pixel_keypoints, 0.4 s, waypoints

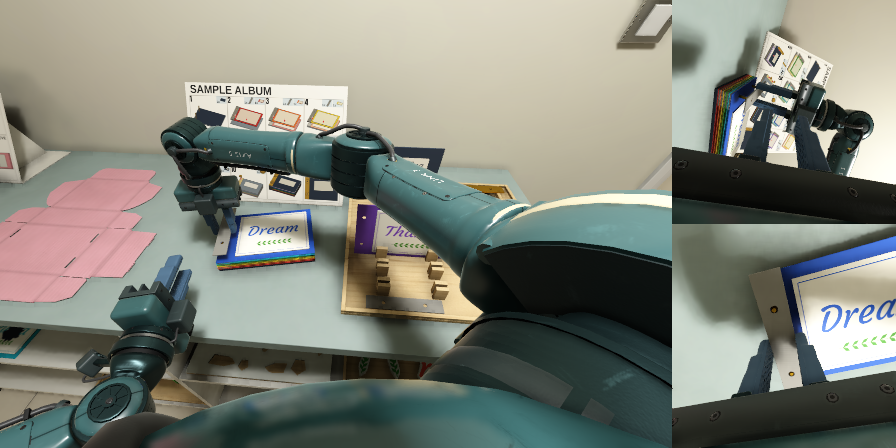R -249 8 604, 1 72 70, 99 -9 8, 27. L -263 77 454, -13 -62 77, -8 -77 -63, 26. Base. Head -36 44. Camera 486, 0 -72 -70

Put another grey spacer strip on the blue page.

R370440504380506505397504503 L315667501 B500500500
